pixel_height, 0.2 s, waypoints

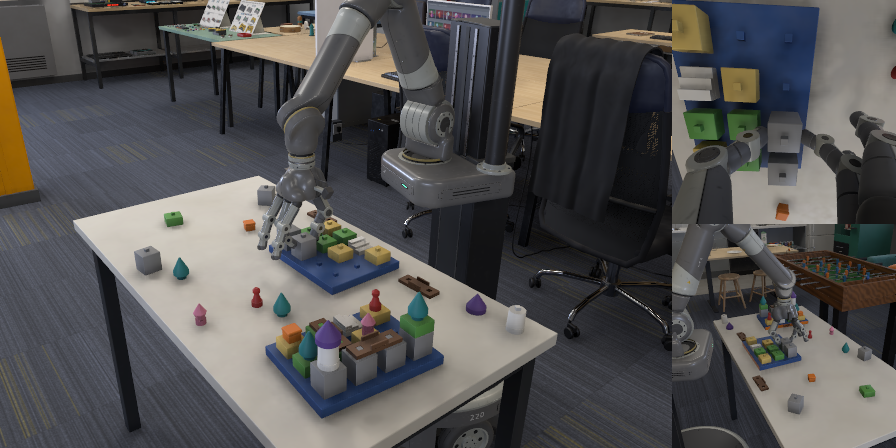R -76 611 1262, 0 100 0, -80 0 -60, 38, tips 0 -31 175, 30 94 176, 0 30 178, -30 94 176. Base. Camera 684, 0 42 91, 100 0 0

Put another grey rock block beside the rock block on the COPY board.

R303235073500500500485t500509498i500500500m500486496r500500500 B500500500
